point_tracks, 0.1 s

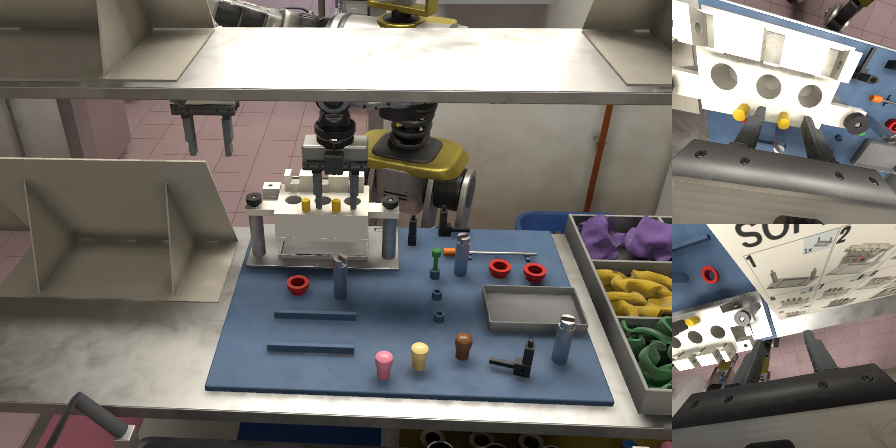R -226 -137 1191, 1 84 54, -100 -2 6, 54. L 1 -41 1185, 2 84 54, 100 2 -7, 50. Base. Camera 1637, -2 -84 -54
0: (201.9, 83.7, 1.127)
1: (230.2, 147.6, 1.189)
2: (189.9, 146.9, 1.193)
10: (334.3, 139.5, 1.120)
11: (354.9, 200.6, 1.183)
12: (315.8, 199.7, 1.188)
base: (0.000, 0.000, 0.000)

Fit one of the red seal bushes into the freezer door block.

0: (201.7, 83.8, 1.127)
1: (230.0, 147.7, 1.189)
2: (189.7, 147.0, 1.193)
10: (334.2, 132.2, 1.113)
11: (354.8, 194.0, 1.176)
12: (315.6, 193.1, 1.180)
